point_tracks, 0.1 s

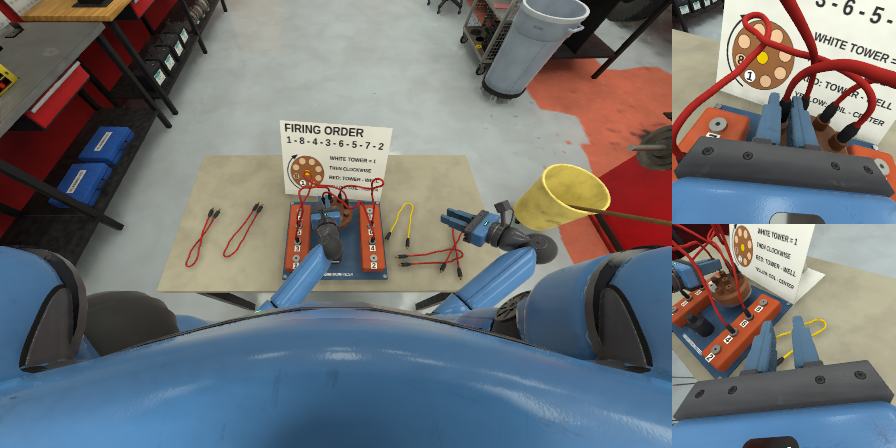R 349 -25 698, -61 -38 69, 73 -61 31, 23. L -47 -87 823, -13 -70 71, 99 -12 6, 14. Base. Head 0 63. Camera 833, 0 -46 -89
0: (489.0, 230.6, 0.614)
1: (443.0, 219.3, 0.691)
2: (451.0, 211.0, 0.704)
10: (325.5, 222.1, 0.738)
11: (326.9, 198.9, 0.824)
12: (317.7, 199.9, 0.822)
base: (0.000, 0.000, 0.000)
head: (0.000, 1.099)

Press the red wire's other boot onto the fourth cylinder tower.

0: (488.5, 229.8, 0.617)
1: (442.7, 218.6, 0.693)
2: (450.7, 210.4, 0.707)
10: (325.4, 223.5, 0.751)
11: (325.1, 201.6, 0.840)
12: (319.8, 202.2, 0.838)
